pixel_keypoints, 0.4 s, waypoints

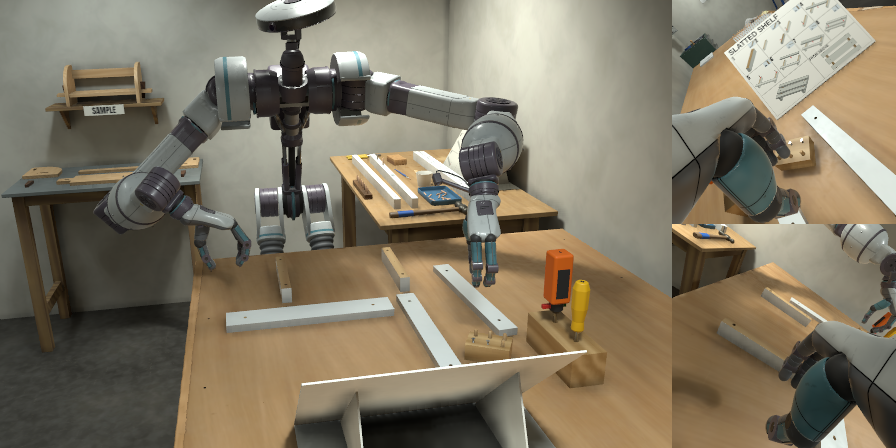R -284 92 1652, 16 93 33, 97 -20 10, 50, tips 22 22 153, 30 93 155, 6 93 154. L 310 107 1411, 2 95 32, 0 -32 95, 45, tips 21 -25 153, 30 -90 154, 6 -91 155. Base. Camera 1496, -3 -95 -31

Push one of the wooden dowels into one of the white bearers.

R369501497368569498392562497t500500500i500499500m500500500 L672517431660591430678607435t500500500i500500500m500500500 B500500500
